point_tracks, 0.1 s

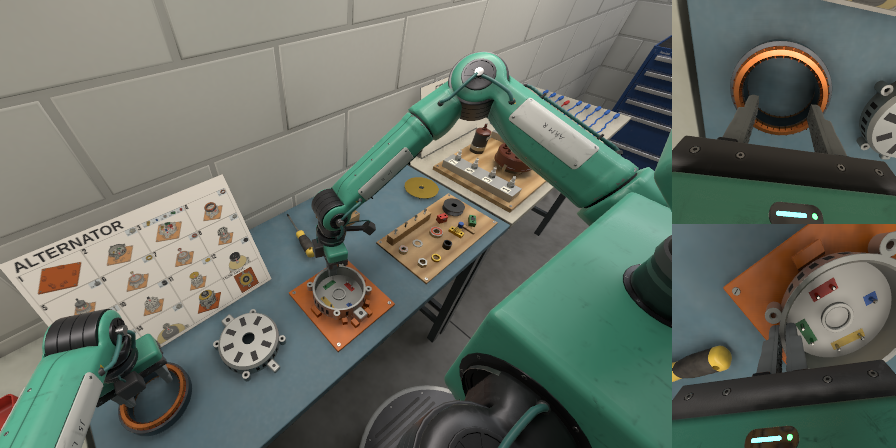R -12 119 822, -1 72 69, 31 66 -68, 6. L -354 309 588, -1 71 71, 77 -44 45, 56. Base. Camera 700, 1 -70 -71
0: (330.4, 236.7, 0.739)
1: (329.0, 264.5, 0.830)
2: (332.0, 272.0, 0.813)
10: (116.3, 361.8, 0.503)
11: (167.8, 373.4, 0.605)
12: (125.7, 400.9, 0.571)
base: (0.000, 0.000, 0.000)

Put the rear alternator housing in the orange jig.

0: (330.3, 236.6, 0.739)
1: (328.2, 262.3, 0.836)
2: (332.9, 274.1, 0.808)
